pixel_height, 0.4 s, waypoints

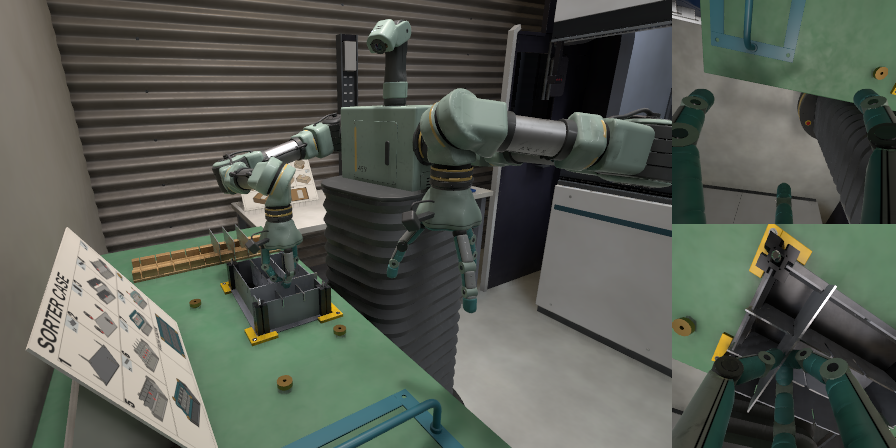R -129 388 759, 1 100 -2, -48 2 87, 0, tips 0 -9 146, 5 4 145, -5 4 145. L 165 271 529, 0 100 0, -94 0 34, 142, tips 0 82 147, 71 -41 147, -71 -41 147. Base. Camera 472, -1 32 95, 100 3 0

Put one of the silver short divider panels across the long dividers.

R284287066499500500510t500516491i480488485m519489486 L442276202500501500500 B500500499
